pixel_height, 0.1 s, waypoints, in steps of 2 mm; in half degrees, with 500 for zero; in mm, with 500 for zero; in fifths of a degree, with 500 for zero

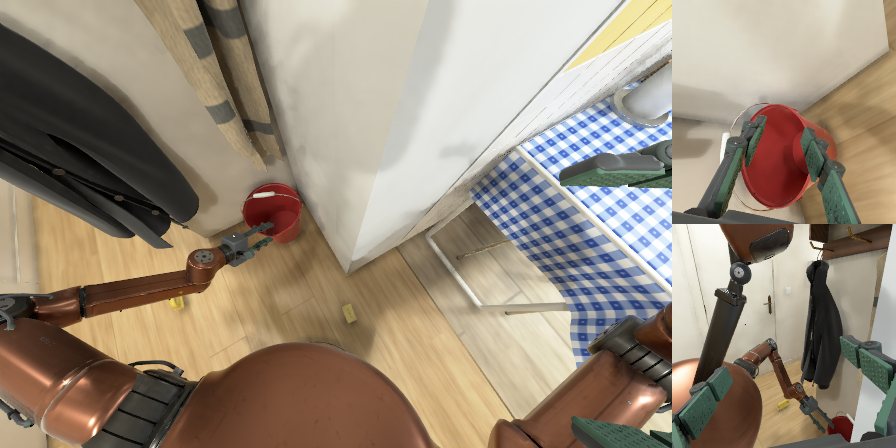R 142 135 7, -99 7 10, 8 -24 97, 138. L -265 819 280, 44 67 60, -16 71 -68, 52. Head 15 69. Camera 1238, 0 93 36, 100 0 0

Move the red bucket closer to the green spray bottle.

R583296552500500500500 L265227211505490502500
